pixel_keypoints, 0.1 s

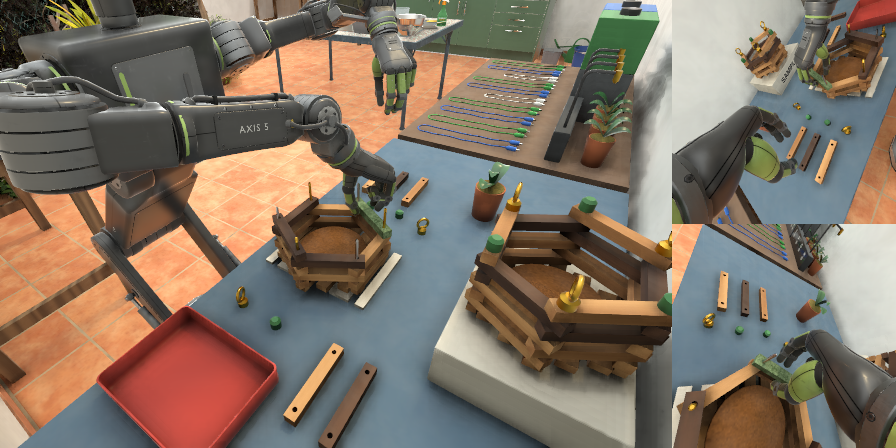R 57 -35 670, 2 79 62, 90 -28 34, 29, tips 15 25 125, 24 69 125, 7 69 125, -10 40 66, -21 40 59. L 112 -268 787, 2 79 61, -37 -57 74, 34, tips 15 -22 124, 24 -71 125, 7 -71 125, -10 -40 66, -21 -39 60. Base. Camera 482, -3 -78 -62

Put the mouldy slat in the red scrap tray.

R531394512520483513538474508t500505500i500496500m500495500r500500500l499500500 L553232500542314503555327497t500501500i500499500m500499500r500500499l500500499 B500500500
